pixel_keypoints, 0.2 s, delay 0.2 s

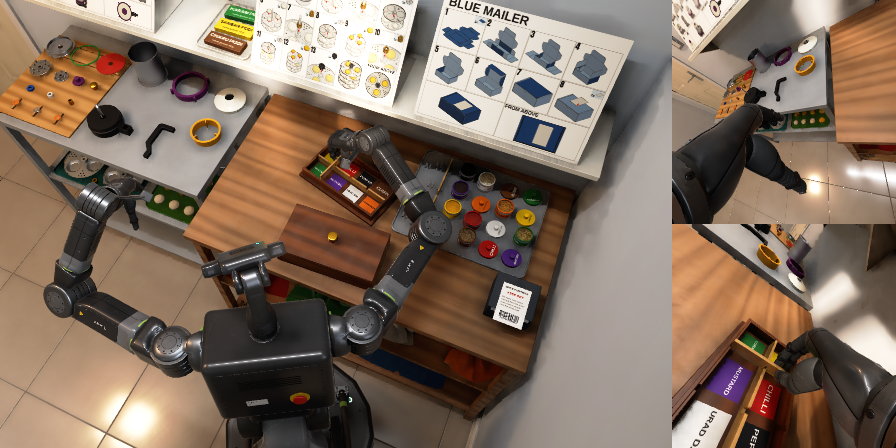R 8 -209 1735, -4 40 92, -77 -60 23, 0, tips 15 39 124, 24 54 126, 6 54 125, -10 43 56, -22 42 51. L -529 -46 1470, 3 49 87, 11 86 -49, 96, tips 15 12 123, 21 -106 124, 4 -106 125, -13 -107 122, -28 -104 102. Base. Camera 1471, -3 -49 -87

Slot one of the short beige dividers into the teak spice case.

R501368501503402500498397500t502515494i498493497m499493496r500500500l501500500 L285435500300501500303446500 B500500500
